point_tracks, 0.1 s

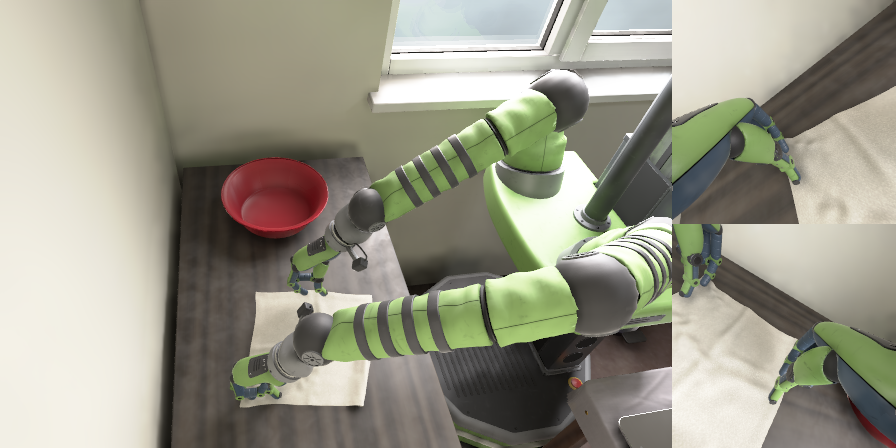R -44 142 1031, 1 67 74, -100 4 -3, 10, tips 17 24 147, 15 64 144, 6 34 82. L -134 316 891, 0 67 74, 100 -3 3, 15, tips 17 -18 147, 15 -63 144, 6 -33 81. Camera 1703, 7 -68 -73
0: (311.9, 254.1, 0.942)
1: (321.4, 288.8, 1.031)
2: (307.2, 289.4, 1.030)
3: (0.017, 0.024, 0.147)
4: (0.015, 0.064, 0.144)
5: (0.006, 0.034, 0.082)
10: (254.8, 363.7, 0.802)
11: (272.2, 392.7, 0.891)
12: (253.4, 393.6, 0.890)
13: (0.017, -0.018, 0.147)
14: (0.015, -0.063, 0.144)
15: (0.006, -0.033, 0.081)

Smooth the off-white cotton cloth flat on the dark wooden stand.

0: (311.8, 254.2, 0.942)
1: (321.2, 288.9, 1.031)
2: (307.2, 289.5, 1.030)
3: (0.016, 0.017, 0.145)
5: (0.006, 0.033, 0.083)
10: (255.2, 359.4, 0.793)
11: (273.8, 389.3, 0.882)
12: (253.9, 390.3, 0.881)
13: (0.013, -0.017, 0.147)
14: (0.015, -0.064, 0.143)
15: (0.007, -0.033, 0.082)
